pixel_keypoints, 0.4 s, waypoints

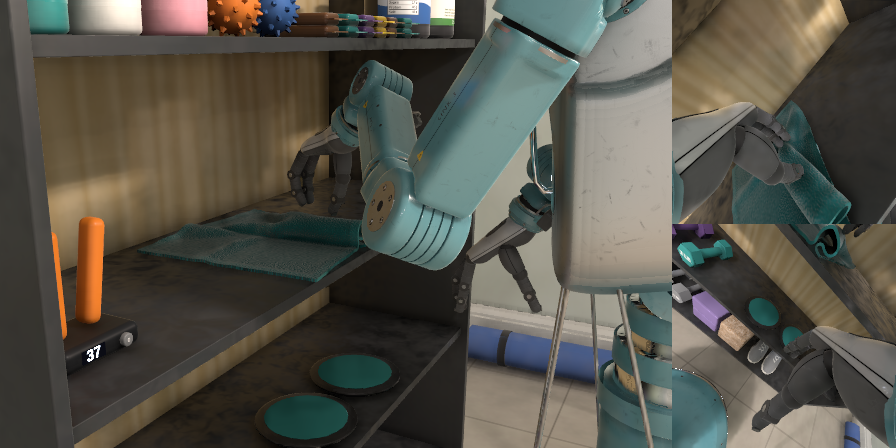R 248 124 1078, 15 97 17, -87 5 49, 96, tips 15 -12 123, 21 106 124, 4 106 125. L -25 -36 1103, -11 93 34, 73 31 -61, 41, tips 15 -19 125, 21 -74 125, 4 -75 125. Camera 1001, 0 -97 -25

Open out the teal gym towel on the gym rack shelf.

R650506500 L482375547495489535469477541t500500500m501500500
